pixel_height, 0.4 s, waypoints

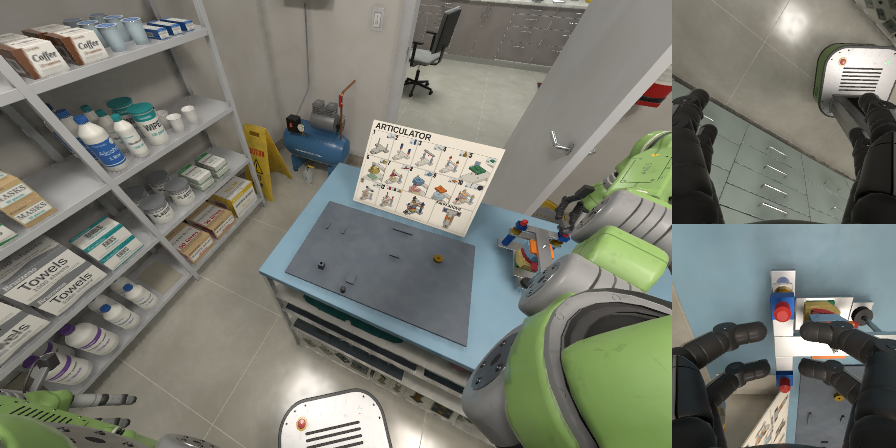R 646 540 438, -8 100 3, -38 0 -92, 25, tips 19 -21 131, 18 20 131, -18 20 131, -18 -20 131. L -485 604 11, 0 100 0, 98 0 17, 126, tips 18 74 147, 18 -74 147, -18 -74 147, -18 74 147. Base. Head -10 50. Camera 690, 0 77 64, 100 0 0

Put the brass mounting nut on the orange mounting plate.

R562225155500497500501t500500500i500501500m500501500r500499500 L083419087500500500500 B500500500
